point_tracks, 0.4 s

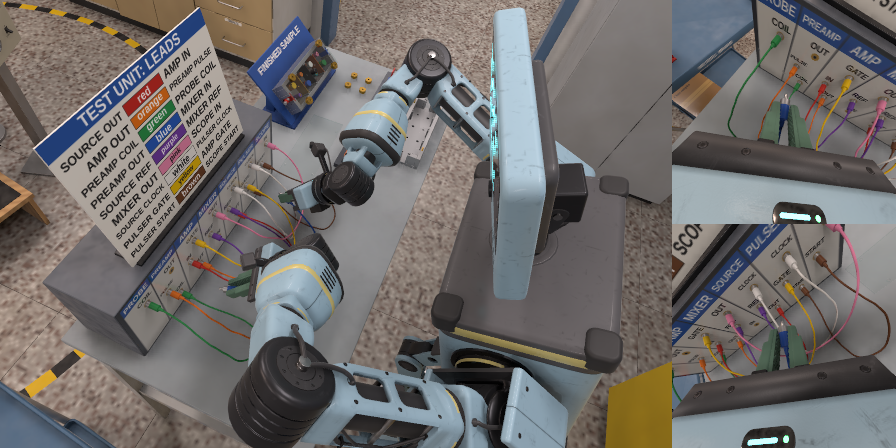R -114 -64 1051, -70 7 71, 64 -39 66, 12. L -203 128 900, -78 32 53, 4 -83 56, 12. Base. Camera 1895, 10 -56 -82
0: (321.0, 188.7, 0.965)
1: (281.3, 197.8, 1.040)
2: (291.2, 193.0, 1.061)
10: (276.6, 271.3, 0.836)
11: (235.0, 279.8, 0.909)
12: (232.2, 294.5, 0.890)
base: (0.000, 0.000, 0.000)

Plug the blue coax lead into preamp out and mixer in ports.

0: (294.9, 182.6, 0.968)
1: (253.4, 198.8, 1.028)
2: (258.2, 194.9, 1.043)
10: (242.8, 273.7, 0.833)
11: (208.1, 274.8, 0.915)
12: (203.4, 283.1, 0.904)
